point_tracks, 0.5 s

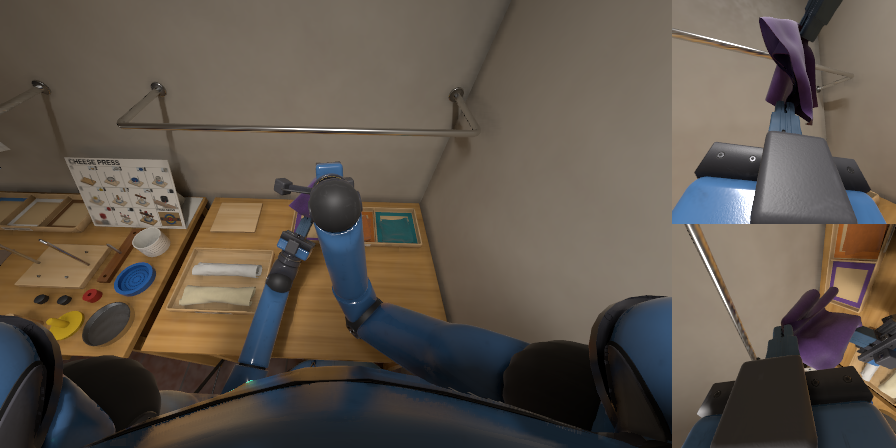R -20 -106 534, -8 -36 93, 5 93 37, 3. L -74 -26 648, 43 -90 -11, 90 44 -7, 2. Base. Camera 832, 0 -59 -80
0: (329.7, 189.6, 0.423)
1: (326.2, 173.5, 0.530)
2: (326.8, 183.0, 0.538)
10: (292.2, 250.7, 0.662)
11: (312.5, 215.5, 0.647)
12: (305.8, 212.2, 0.649)
base: (0.000, 0.000, 0.000)

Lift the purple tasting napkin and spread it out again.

0: (332.7, 192.1, 0.428)
1: (328.6, 176.1, 0.536)
2: (329.1, 184.4, 0.543)
10: (278.5, 243.9, 0.643)
11: (302.2, 209.0, 0.640)
12: (296.0, 205.5, 0.636)
